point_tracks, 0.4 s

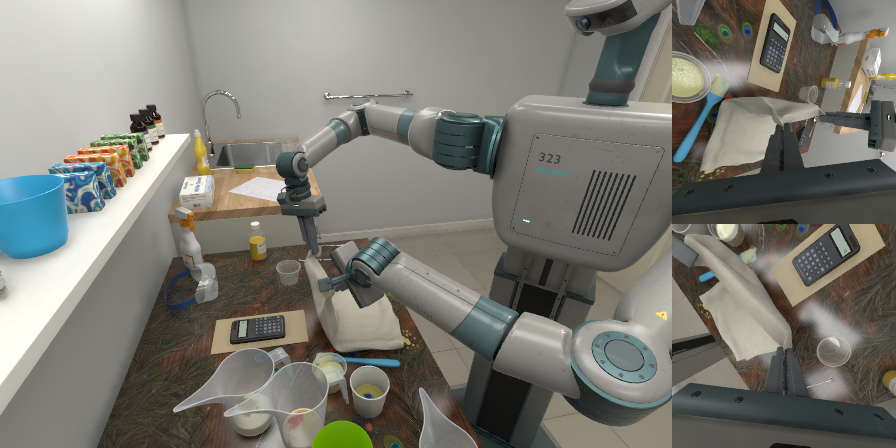R -68 76 1035, 19 91 37, -84 -5 54, 4. L 6 148 846, -26 31 92, -50 -86 15, 3. Camera 1508, 0 -89 -46
0: (303.2, 211.3, 0.990)
1: (315.4, 248.9, 1.029)
2: (308.9, 248.2, 1.042)
10: (352.4, 275.3, 0.736)
11: (335.2, 279.7, 0.848)
12: (339.8, 287.9, 0.844)

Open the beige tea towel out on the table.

0: (298.2, 225.0, 1.002)
1: (308.8, 261.6, 1.043)
2: (303.5, 260.7, 1.054)
10: (348.6, 289.7, 0.746)
11: (331.3, 296.0, 0.854)
12: (336.1, 304.6, 0.849)
